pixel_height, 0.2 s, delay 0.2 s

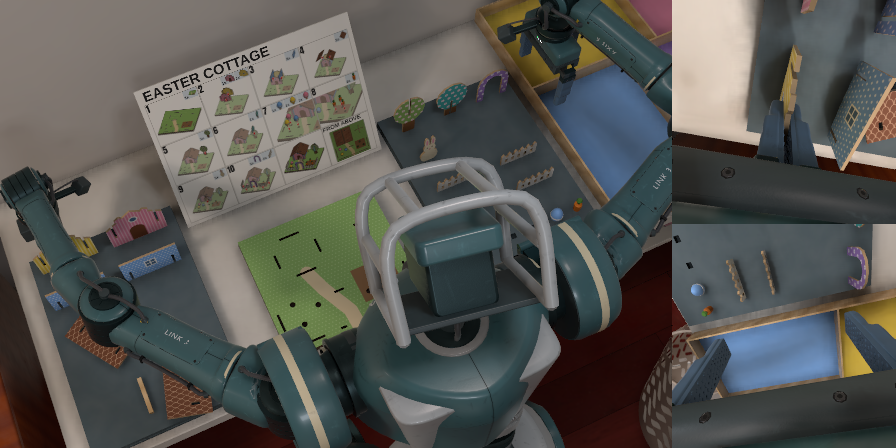R 316 1368 1031, 0 100 0, -41 0 91, 110. L -568 1524 782, 0 100 0, 41 0 -91, 3. Base. Camera 1614, -4 88 47, 100 4 0

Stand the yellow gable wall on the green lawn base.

R542073246 L056228154500500500497 B500500500
